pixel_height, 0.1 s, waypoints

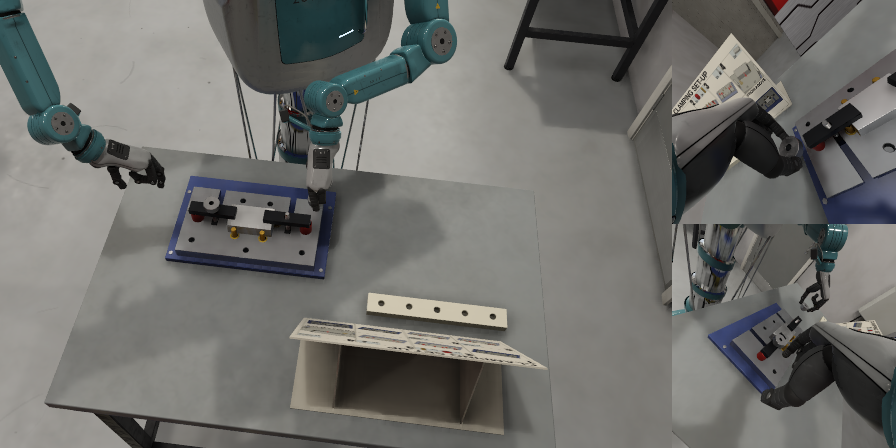R -366 998 736, 0 100 0, 100 0 5, 41, tips 15 8 124, 15 85 125, 6 43 74. L -3 1045 740, 0 100 0, 0 0 100, 19, tips 15 -22 124, 15 -67 125, 7 -45 62. Base. Camera 1180, 3 84 54, 100 -4 0

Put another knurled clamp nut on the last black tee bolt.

R141183182500500500499t500500500i500500500m500500500 L296203132500500500486t500491498i501509498m500500500 B500500500
